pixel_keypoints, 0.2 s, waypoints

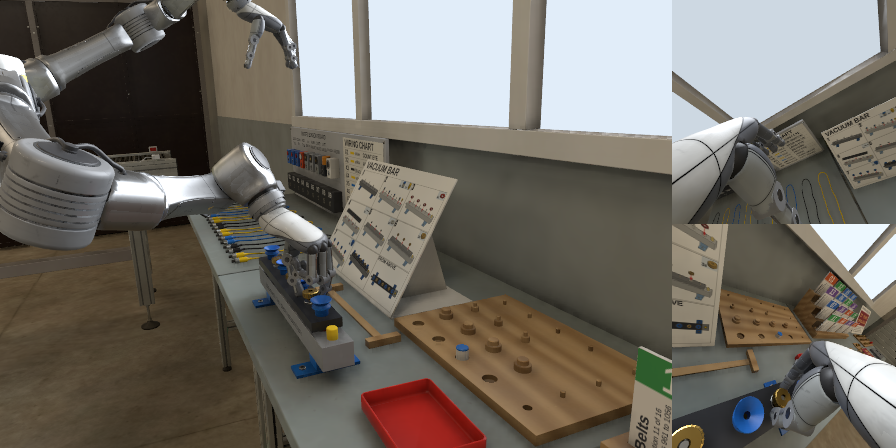R -44 113 869, 4 97 24, 87 8 -48, 14, tips 15 30 134, 17 73 136, 7 47 80, -11 43 71. L -163 -405 1278, 4 97 24, -84 17 -51, 104, tips 9 10 133, 25 -112 135, 6 -113 135, -11 -113 131. Camera 415, -5 -97 -24

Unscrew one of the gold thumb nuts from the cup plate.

R469496500466595498481599501t501505500i500499500m500499500r500500500 L431183500
